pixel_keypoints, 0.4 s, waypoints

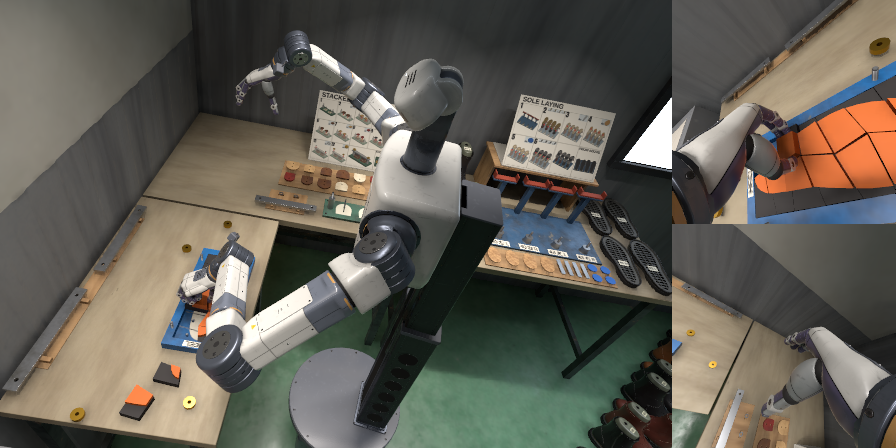R -240 -360 1257, -16 72 68, -96 -28 6, 96, tips 15 -12 123, 21 106 124, 4 106 125, -13 107 122, -28 104 102. L -386 211 1168, -14 74 66, 99 8 13, 35, tips 15 -21 124, 24 -70 126, 7 -72 125, -10 -42 56, -22 -41 51. Camera 1066, 16 -72 -68

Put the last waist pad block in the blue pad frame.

L360568499376610500352607499t500506500i500492499m500493500r500503503l501503503
